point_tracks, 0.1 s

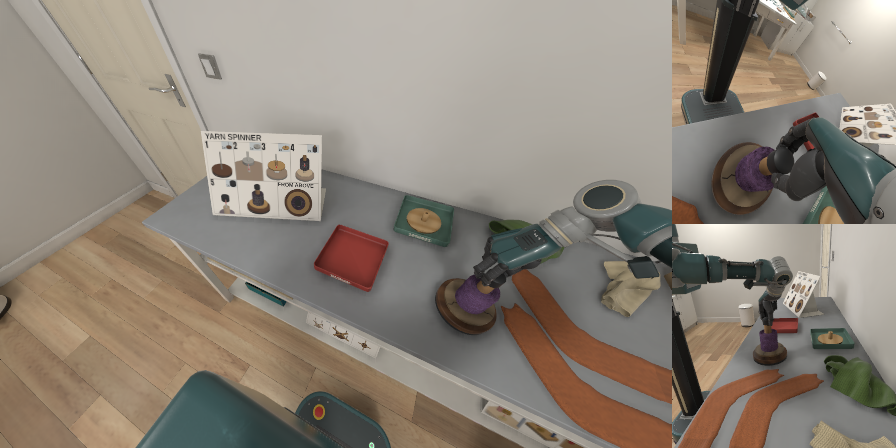R 356 120 505, 0 66 76, -99 11 -9, 27, tips 13 25 124, 24 68 126, 5 65 124, -10 43 56, -22 42 51. Base. Camera 627, 0 -66 -75
0: (527.4, 245.4, 0.415)
1: (502.2, 274.9, 0.508)
2: (483.1, 277.5, 0.503)
3: (0.013, 0.025, 0.124)
4: (0.024, 0.068, 0.126)
5: (0.005, 0.065, 0.124)
6: (-0.010, 0.043, 0.056)
7: (-0.022, 0.042, 0.051)
base: (0.000, 0.000, 0.000)

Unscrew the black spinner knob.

0: (528.6, 244.4, 0.412)
1: (498.2, 272.7, 0.507)
2: (489.8, 279.5, 0.496)
3: (0.015, 0.052, 0.114)
4: (0.021, 0.049, 0.119)
5: (0.005, 0.053, 0.119)
6: (-0.010, 0.042, 0.056)
7: (-0.021, 0.042, 0.051)
